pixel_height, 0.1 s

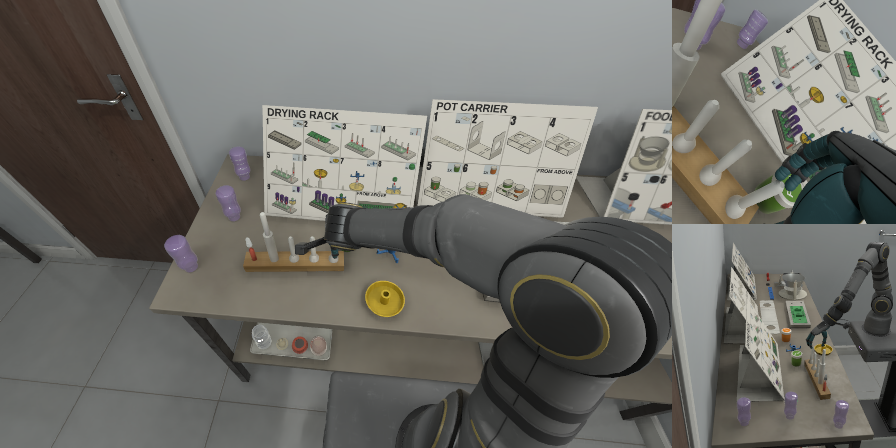R -4 559 411, 0 100 0, -8 0 100, 43, tips 13 12 105, 18 67 105, 3 67 106. Base. Head 5 50. Camera 680, 0 77 64, 100 0 0

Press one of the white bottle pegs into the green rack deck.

R333240133499499500501t500500500i500501500m501500500 B500500500 E500500
